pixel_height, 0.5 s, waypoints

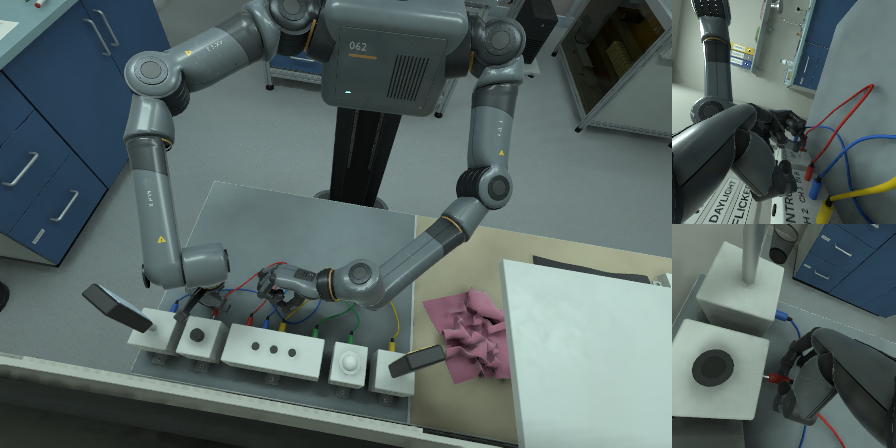R -220 765 213, 32 91 -25, -79 40 46, 0, tips 17 32 107, 24 52 109, 6 45 63, -14 43 56. L -96 696 211, -59 72 -37, 78 38 -50, 11, tips 17 -27 107, 26 -66 109, 6 -44 75, -13 -40 66. Base. Camera 793, 6 86 50, 100 -7 0

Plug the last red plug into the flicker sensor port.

R216312028500499500499t503510495i499490493m500500500r500500500 L268299097499501499499t500500500i500500500m500500500r500499499 B500500501
